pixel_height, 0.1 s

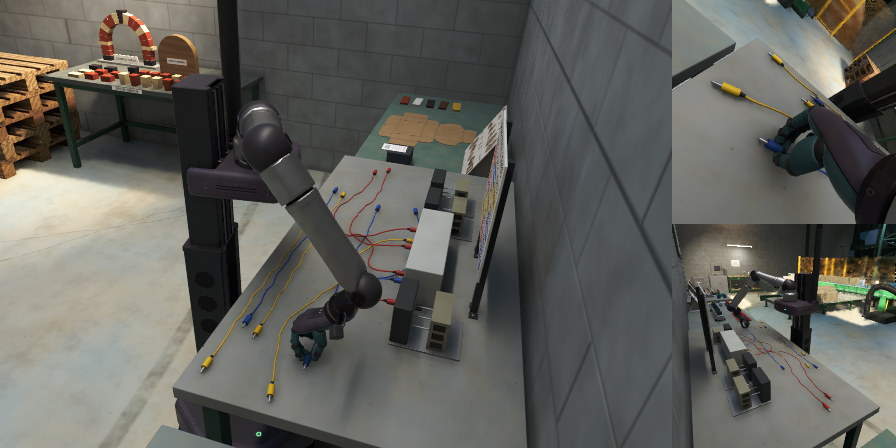R -23 840 825, 0 100 0, -96 0 29, 10, tips 14 31 125, 24 58 125, 7 55 126, -10 41 66, -21 39 60. Base. Camera 855, 3 51 86, 100 -5 0

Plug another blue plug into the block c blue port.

R307354014500500500490t502519495i498490498m499496497r500500497l501500497 B500500500
